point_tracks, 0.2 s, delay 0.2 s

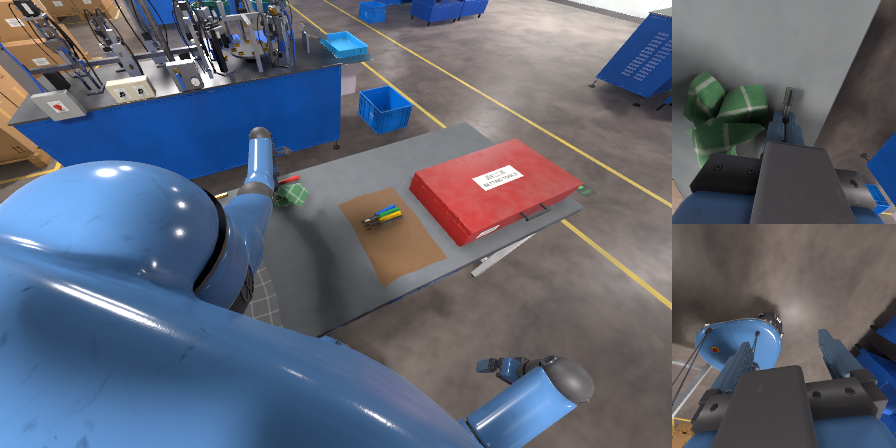R 464 439 636, 0 57 82, 85 44 -30, 94. L -266 -174 974, 0 58 82, -43 -74 52, 7. Base. Head 32 55. Camera 1520, 0 -57 -82
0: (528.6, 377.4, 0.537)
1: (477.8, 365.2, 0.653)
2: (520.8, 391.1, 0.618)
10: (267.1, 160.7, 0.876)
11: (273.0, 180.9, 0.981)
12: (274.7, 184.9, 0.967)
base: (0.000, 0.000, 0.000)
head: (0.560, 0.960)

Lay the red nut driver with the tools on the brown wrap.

0: (528.8, 377.5, 0.537)
1: (477.8, 365.3, 0.653)
2: (520.9, 391.2, 0.618)
10: (269.0, 152.0, 0.830)
11: (275.3, 174.4, 0.935)
12: (277.0, 178.0, 0.922)
